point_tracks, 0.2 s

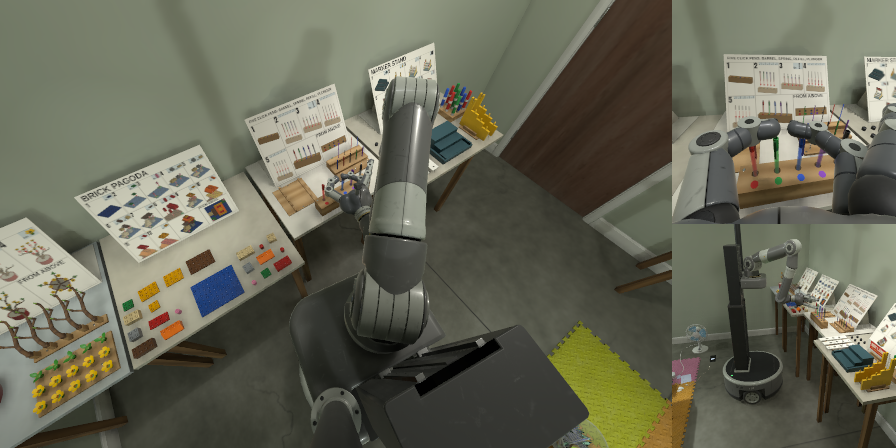R 11 -174 945, -43 -76 49, 90 -36 24, 8, tips 0 -17 158, 30 124 157, 0 14 160, -30 125 157. Base. Head -25 60. Camera 1707, 0 -50 -87
0: (353.4, 198.8, 0.887)
1: (334.7, 176.6, 0.942)
2: (341.5, 174.2, 0.949)
3: (0.000, -0.017, 0.158)
4: (0.030, 0.124, 0.157)
5: (0.000, 0.014, 0.160)
6: (-0.030, 0.125, 0.157)
base: (0.000, 0.000, 0.000)
head: (-0.436, 1.046)

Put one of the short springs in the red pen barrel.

0: (353.4, 191.7, 0.873)
1: (335.2, 171.9, 0.939)
2: (342.1, 169.8, 0.946)
